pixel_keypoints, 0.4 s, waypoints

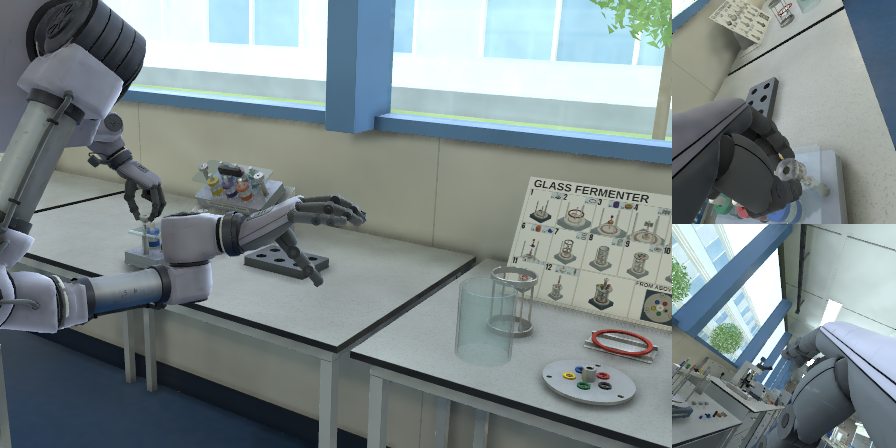R 1 35 1068, 85 53 4, 52 -80 -29, 96, tips 15 -12 123, 26 105 124, 5 106 125, -16 106 122, -40 102 103. L -481 -21 1826, -2 96 27, -100 -5 9, 19, tips 15 -30 124, 22 -65 125, 5 -63 125, -12 -43 56, -28 -40 51. Base. Camera 1425, 3 -96 -27

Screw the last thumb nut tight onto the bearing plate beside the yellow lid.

R431469500t500500500i500500500m500500500r500500500l500500500 L306421500304491500314491500t504467485i498519493m500515493r500500500l500501500 B500500500
